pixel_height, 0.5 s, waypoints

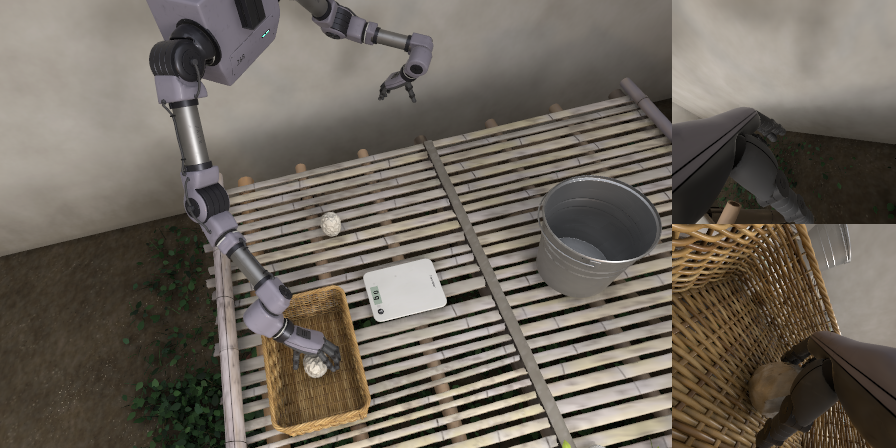R -207 1276 463, 6 89 -45, 99 0 13, 95, tips 15 -9 124, 25 99 126, 5 103 125, -16 103 122, -38 95 107. L 101 1220 1461, 9 100 2, 83 -7 -56, 96, tips 15 12 123, 26 -105 124, 5 -106 125, -16 -106 122, -40 -102 103. Base. Camera 1322, -10 81 58, 99 12 0

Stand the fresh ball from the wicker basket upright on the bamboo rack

R315361046500500500466t500520501i499486499m500481500r502480500l504482503 L399095102 B500500500
